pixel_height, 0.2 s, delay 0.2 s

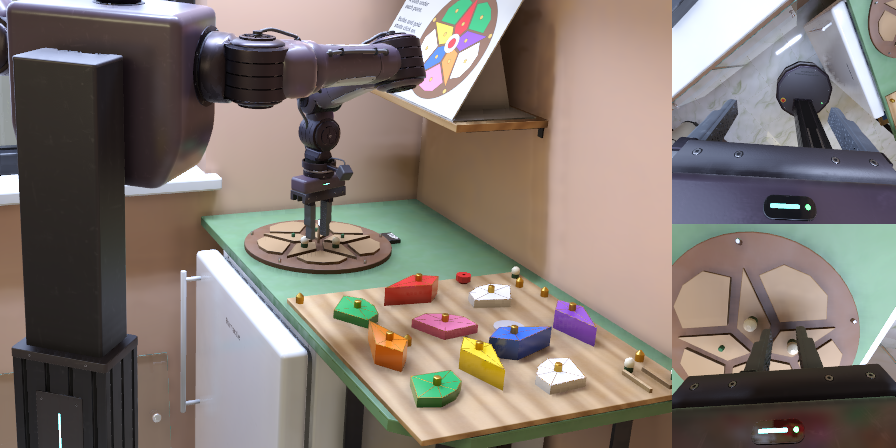R -3 695 2023, 3 100 -3, -74 0 -67, 28. L -460 340 2002, 0 100 0, 96 0 -27, 110. Base. Camera 755, 2 32 95, 100 -5 0

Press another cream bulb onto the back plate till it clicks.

R339233065495475494503 L089049415500500500500 B500500500
